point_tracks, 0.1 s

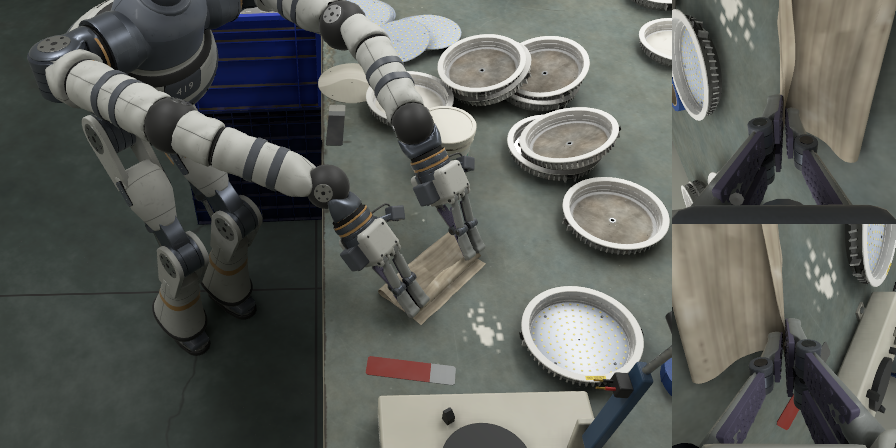R 122 124 1259, 59 79 18, 46 -14 -88, 2. L 227 39 1341, 43 89 14, -54 13 83, 2. Camera 1761, -2 -70 -71
0: (367.7, 241.8, 1.237)
1: (407.4, 301.0, 1.269)
2: (414.8, 300.3, 1.250)
10: (439.0, 182.3, 1.324)
11: (463.9, 246.3, 1.350)
12: (472.5, 244.9, 1.332)

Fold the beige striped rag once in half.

0: (369.0, 244.6, 1.239)
1: (408.6, 303.8, 1.272)
2: (419.2, 302.3, 1.244)
10: (439.9, 183.8, 1.325)
11: (463.7, 248.0, 1.353)
12: (476.3, 245.8, 1.326)
